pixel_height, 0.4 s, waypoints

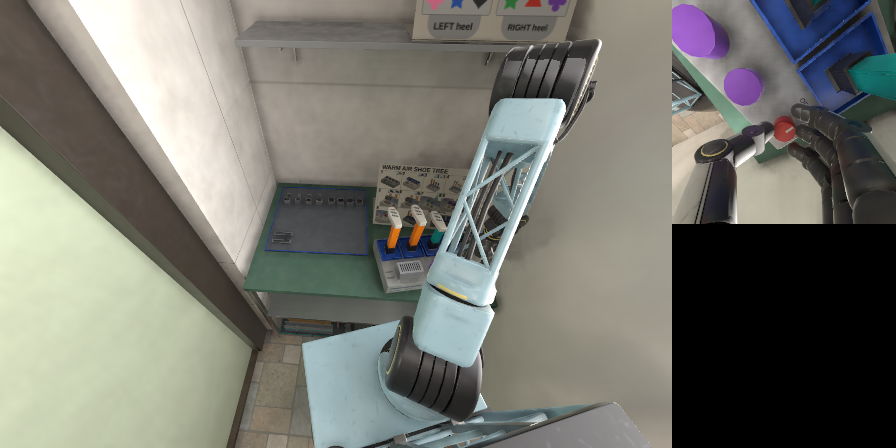R 537 838 503, 2 100 2, 55 -3 84, 27, tips 0 -25 176, 30 17 176, 0 25 179, -30 17 177. Base. Camera 951, 0 77 64, 100 0 0

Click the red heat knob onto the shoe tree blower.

R469259113500500500485t500503500i500501500m500492498r500503501 B500500500
